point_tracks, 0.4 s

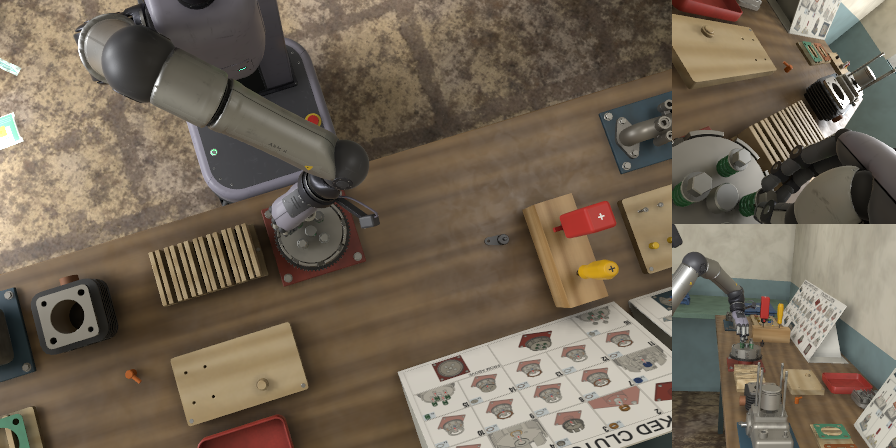R -66 -5 1010, 0 11 99, -87 49 -6, 6, tips 12 29 105, 20 48 105, 5 47 105, -8 36 47. Base. Camera 1122, 0 -11 -99
0: (290.1, 210.6, 0.891)
1: (302.3, 216.4, 1.011)
2: (288.6, 224.0, 1.009)
3: (0.012, 0.029, 0.105)
4: (0.020, 0.048, 0.105)
5: (0.005, 0.047, 0.105)
6: (-0.008, 0.036, 0.047)
base: (0.000, 0.000, 0.000)

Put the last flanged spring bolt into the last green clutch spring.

0: (289.8, 211.3, 0.892)
1: (298.2, 210.1, 1.013)
2: (292.3, 231.0, 1.009)
3: (0.013, 0.024, 0.105)
4: (0.020, 0.052, 0.105)
5: (0.006, 0.054, 0.105)
6: (-0.008, 0.036, 0.049)
